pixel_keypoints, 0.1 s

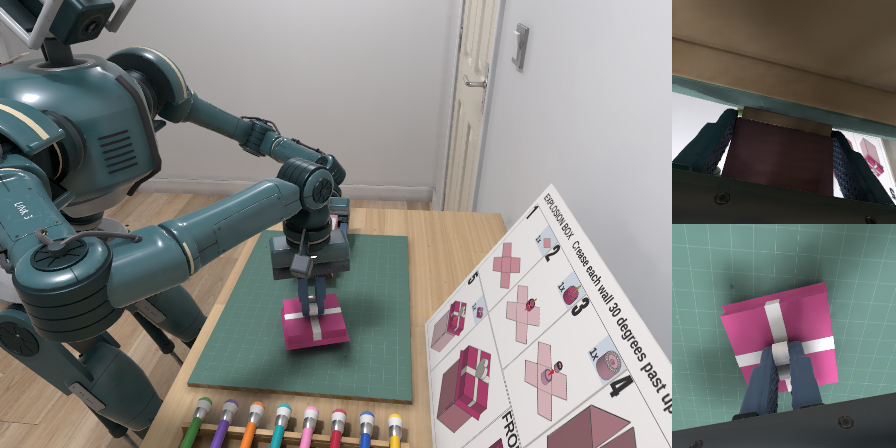R -36 128 750, 3 87 49, -98 11 -15, 12. L -37 52 959, -10 81 -58, 99 5 -10, 81. Base. Camera 541, -2 -87 -49

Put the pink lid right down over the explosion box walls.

R470477475483576482465579484 L487467500504539501457535500 B500500500
